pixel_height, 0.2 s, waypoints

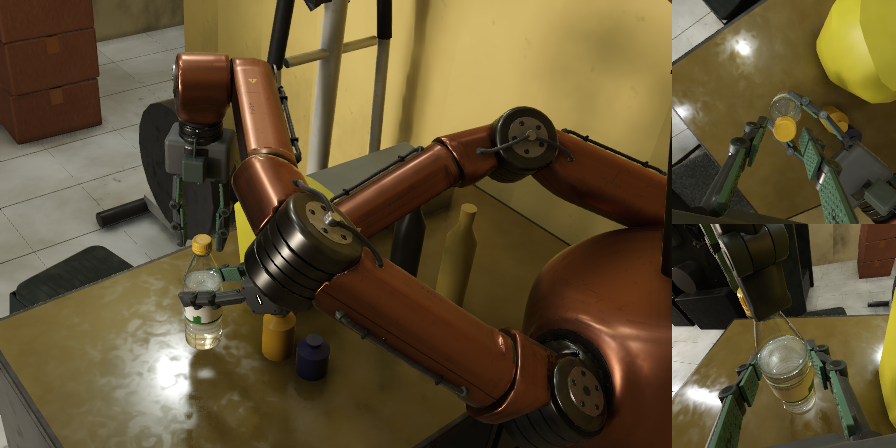R -145 869 1006, -78 47 41, 46 1 89, 61. L -148 761 1007, -1 100 0, 100 1 -9, 48. Camera 989, 5 58 81, 100 -9 0

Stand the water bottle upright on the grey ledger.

R203286120500500500492 L200227240
